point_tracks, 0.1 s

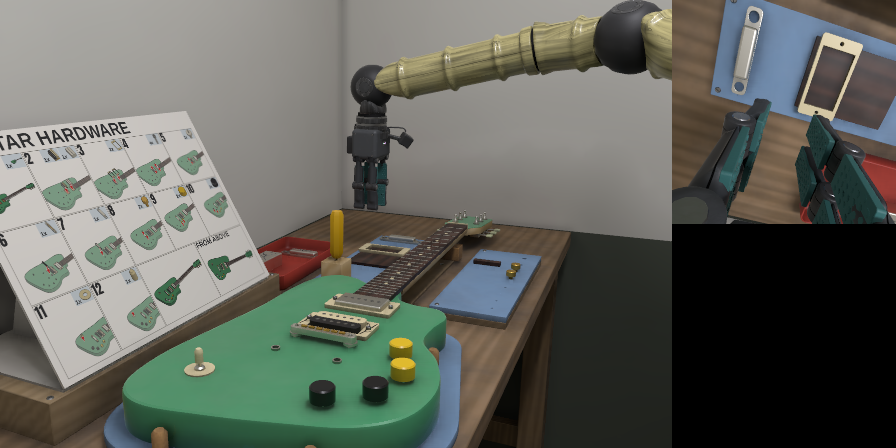R 72 -54 1369, 0 97 25, -43 22 -87, 35. Base. Camera 379, 0 -97 -24
0: (370.3, 140.4, 1.339)
1: (374.3, 195.1, 1.392)
2: (364.3, 199.9, 1.345)
base: (0.000, 0.000, 0.000)

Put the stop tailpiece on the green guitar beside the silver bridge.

0: (391.3, 143.5, 1.361)
1: (394.7, 197.3, 1.414)
2: (385.1, 202.2, 1.364)
base: (0.000, 0.000, -0.001)
